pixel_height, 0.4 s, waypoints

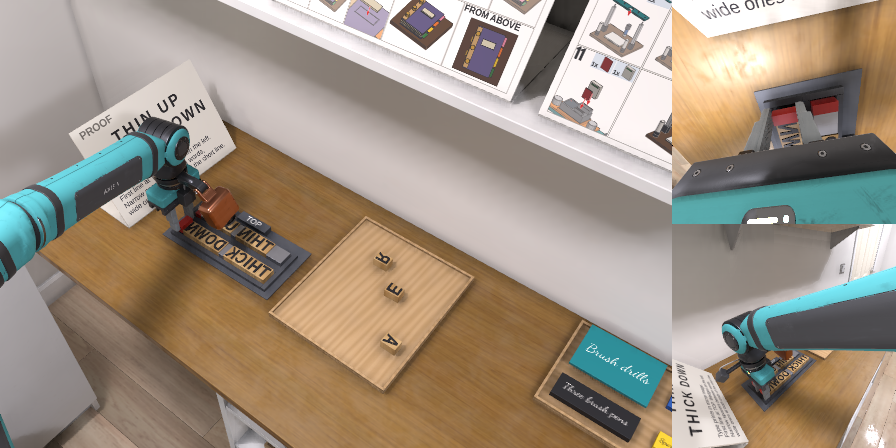R -331 1098 992, 0 100 0, 58 0 82, 33. Base. Camera 1137, 0 75 67, 100 -1 0

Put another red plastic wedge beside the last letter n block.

R182220034500500500468
